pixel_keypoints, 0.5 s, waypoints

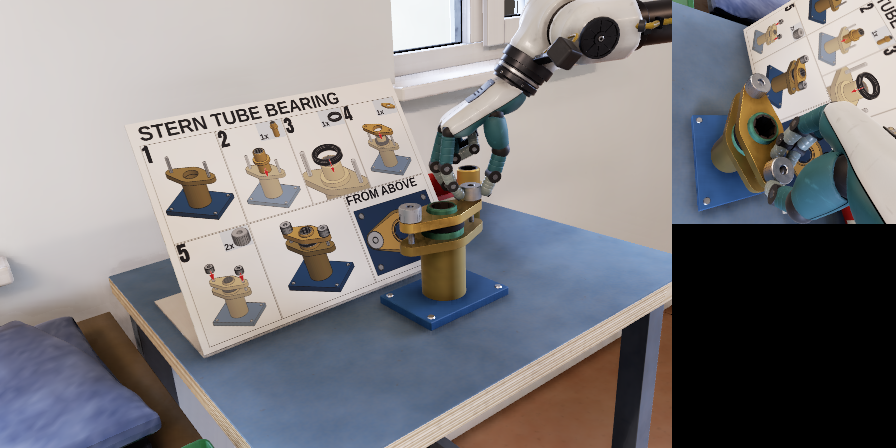R 177 -48 777, 8 93 34, -99 6 9, 19, tips 15 30 124, 24 64 125, 6 64 124, -10 42 56, -22 42 51. Base. Camera 383, -9 -93 -34

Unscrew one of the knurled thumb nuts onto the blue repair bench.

R632304500641440506624445493t500515495i499494499m500493498r500500501l500500500 B500500500
